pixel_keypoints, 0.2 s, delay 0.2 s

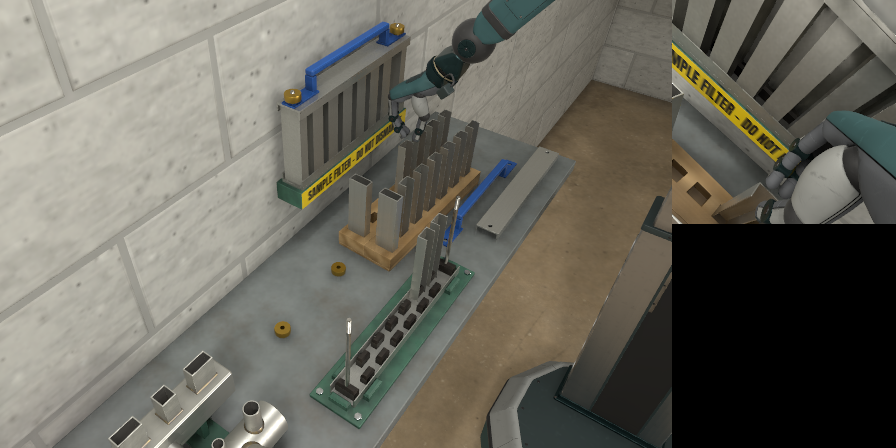R 142 -187 1167, 2 78 62, -83 -33 44, 11, tips 15 24 124, 21 49 122, 4 50 122. Base. Camera 844, 0 -74 -67

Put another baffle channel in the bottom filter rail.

R571279503576366502559358504t500500500i500500501m500500500
